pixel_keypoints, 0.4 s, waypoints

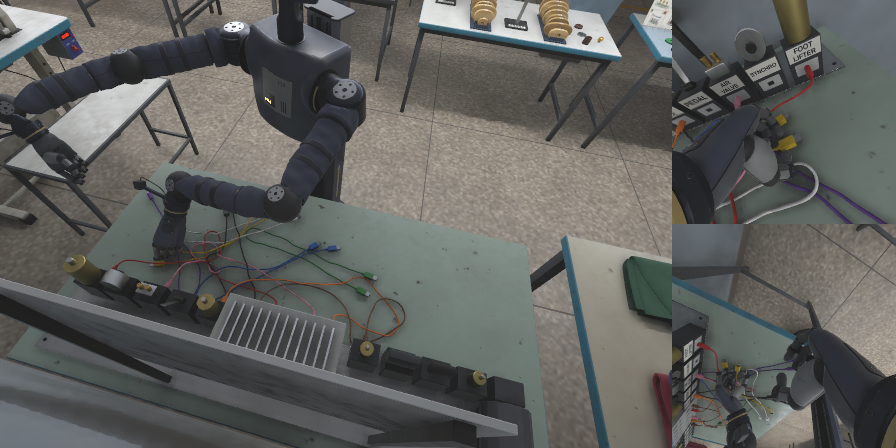R -718 -128 905, 82 56 8, -36 40 84, 10, tips 18 29 107, 18 65 108, 6 43 74, -10 41 66, -22 40 59. L -505 75 955, -30 52 80, 12 -81 57, 14, tips 17 -27 106, 17 -67 108, 7 -44 74, -10 -40 66, -22 -39 60. Base. Camera 862, 5 -57 -82

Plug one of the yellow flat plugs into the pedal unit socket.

R210395500246426496249436504t500500499i500501500m500500500r500500500l500500500 L327508503334530503329544503t500500500i500500500m500500500r500500500l500500500 B500500500
